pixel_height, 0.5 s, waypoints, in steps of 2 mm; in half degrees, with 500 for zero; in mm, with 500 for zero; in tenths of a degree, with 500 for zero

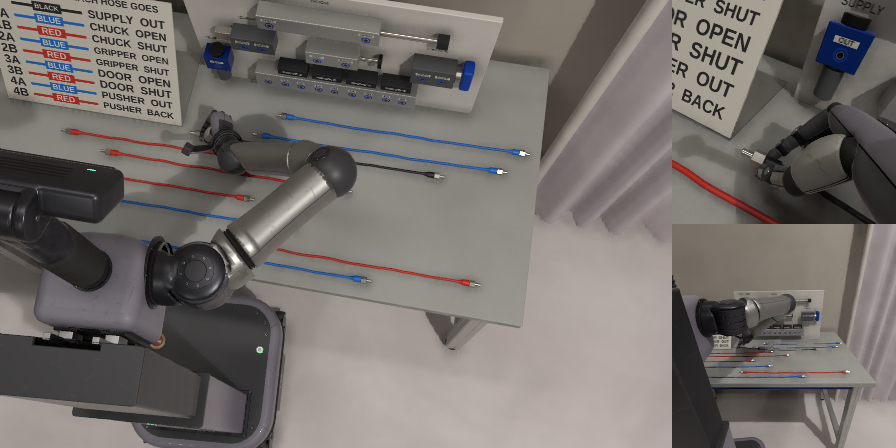R -324 1466 684, -56 82 13, 16 -5 99, 4, tips 14 24 105, 14 45 106, 5 38 52, -8 36 47. Base. Camera 2281, -2 95 30, 100 2 0

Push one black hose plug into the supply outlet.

R208117423494566509496t500513497i502488496m500500500r500499501 B500500500
